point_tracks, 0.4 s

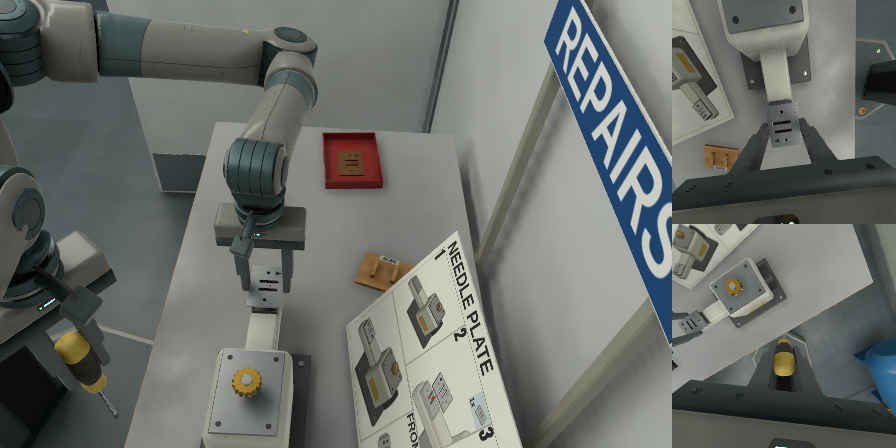R -285 159 614, -4 66 75, -65 55 -52, 29. L -115 97 902, -4 66 75, -100 -5 -1, 56. Base. Camera 870, 4 -66 -75
0: (44.3, 306.3, 0.524)
1: (101.2, 349.6, 0.626)
2: (62.5, 379.2, 0.601)
10: (261.5, 234.8, 0.812)
11: (242.8, 280.1, 0.902)
12: (288.4, 282.5, 0.903)
base: (0.000, 0.000, 0.000)

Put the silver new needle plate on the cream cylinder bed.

0: (44.3, 305.9, 0.524)
1: (90.1, 357.8, 0.619)
2: (74.2, 370.0, 0.608)
10: (261.7, 235.6, 0.814)
11: (246.1, 280.8, 0.904)
12: (285.5, 282.9, 0.904)
